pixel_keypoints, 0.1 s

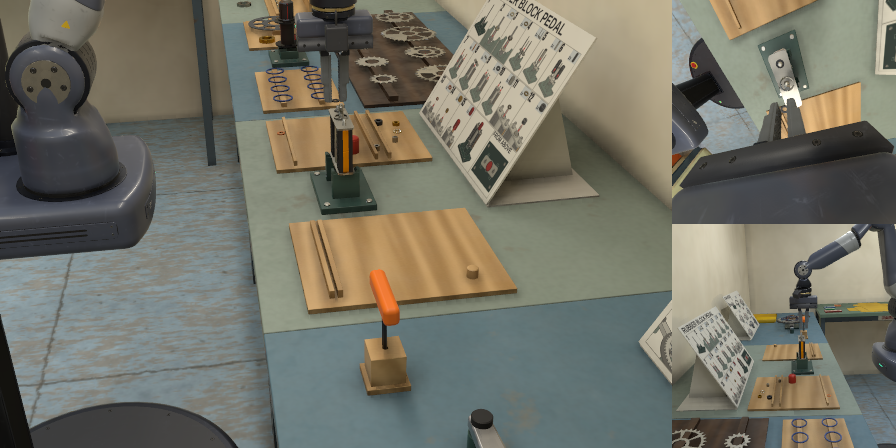R -1 -201 1272, 2 88 47, 99 -7 9, 11. Base. Camera 1456, -2 -88 -47

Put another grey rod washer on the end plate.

R503195499495312499512310499 B500500500
